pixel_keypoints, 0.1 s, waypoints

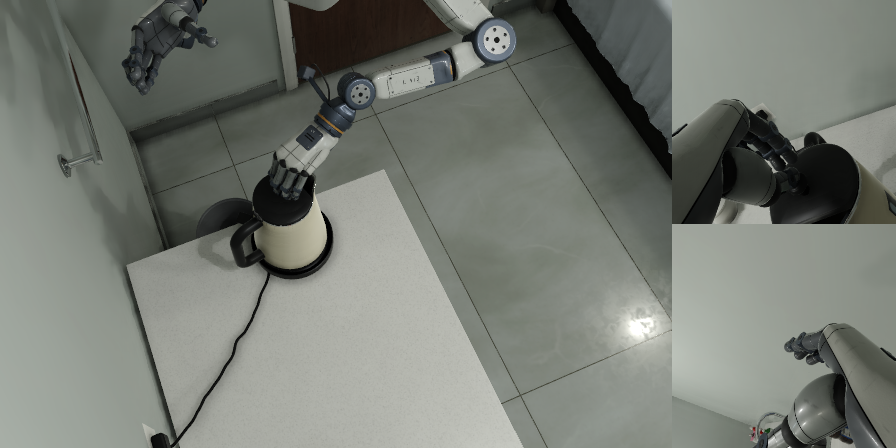R -235 -239 981, 44 72 -53, -88 46 -11, 96, tips 15 -12 123, 21 106 124, 4 106 125, -13 107 122, -28 104 102. L -100 -77 1279, -29 65 70, 65 -40 65, 3, tips 15 -39 124, 21 -56 125, 4 -57 125, -13 -58 122, -28 -59 109. Camera 2299, -2 -41 -91

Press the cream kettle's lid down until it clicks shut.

R314183500 L464369503452435505441443501t500508502i500500500m500500500r500499500l500500500
